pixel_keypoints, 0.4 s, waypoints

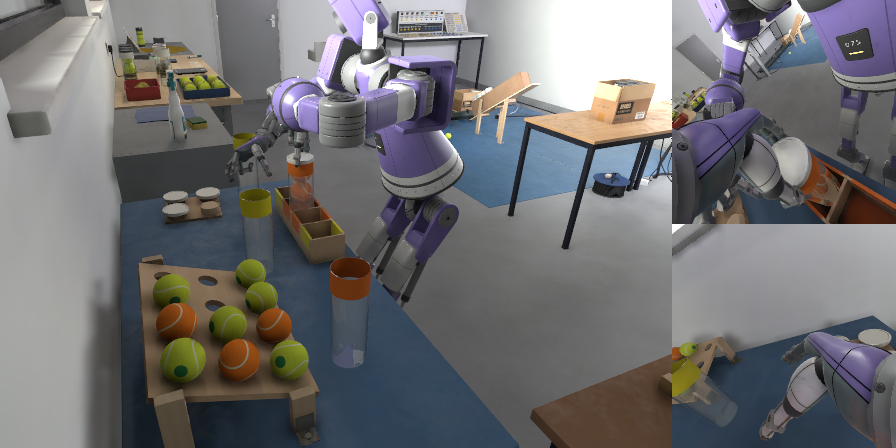R -254 -146 1372, 19 88 -43, -98 13 -17, 93, tips 15 -8 124, 24 100 126, 7 101 125, -10 41 66. L -102 -193 1334, -1 89 46, -13 46 -88, 77, tips 15 -1 124, 24 -94 125, 6 -94 125, -10 -43 56. Base. Camera 668, 0 -89 -46

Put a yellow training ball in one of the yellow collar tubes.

R409376500435422501393428499t500500500i500501500m500500500r500500499 L463337500460408496467390503t500505500i500495500m500496500r500502506
